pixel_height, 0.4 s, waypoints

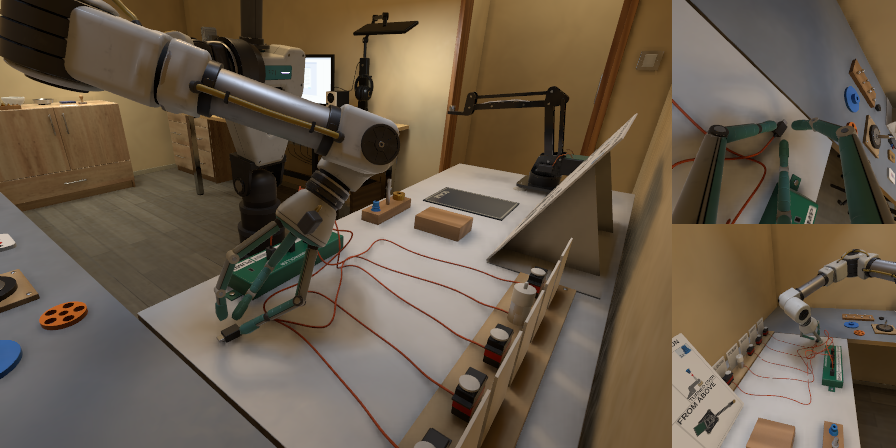R -135 327 415, -57 75 -34, -76 -33 56, 27, tips 0 -20 200, 17 10 199, -17 10 200. Camera 358, 1 40 91, 100 -1 0

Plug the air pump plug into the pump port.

R248306035503523492499t500501500i500500500m500500500
